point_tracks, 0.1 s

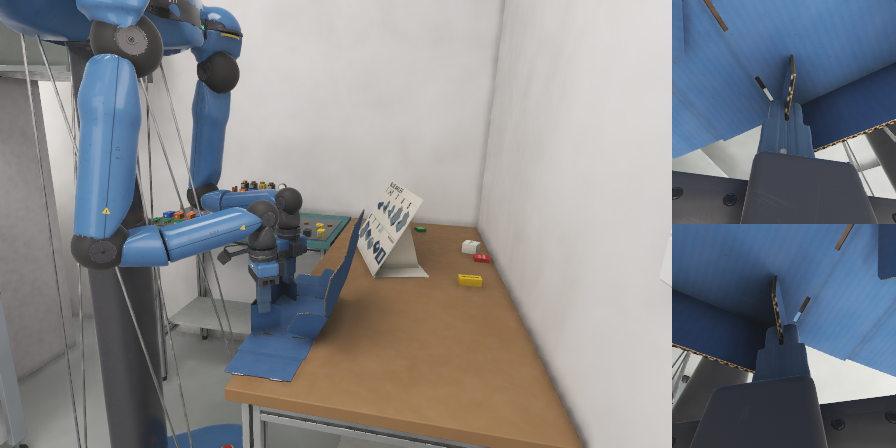R -174 198 973, -3 97 26, 43 24 -87, 2. L -136 154 1155, -3 97 26, -77 14 -63, 2. Base. Camera 507, 3 -97 -25
0: (262.0, 258.3, 0.943)
1: (261.5, 303.5, 0.983)
2: (264.0, 307.4, 0.964)
10: (287.5, 236.6, 1.125)
11: (284.1, 277.7, 1.149)
12: (290.6, 276.0, 1.162)
base: (0.000, 0.000, 0.000)

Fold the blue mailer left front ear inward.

0: (261.5, 257.9, 0.946)
1: (260.6, 303.3, 0.985)
2: (263.7, 306.6, 0.968)
10: (286.5, 236.9, 1.122)
11: (283.2, 278.0, 1.147)
12: (289.5, 276.6, 1.158)
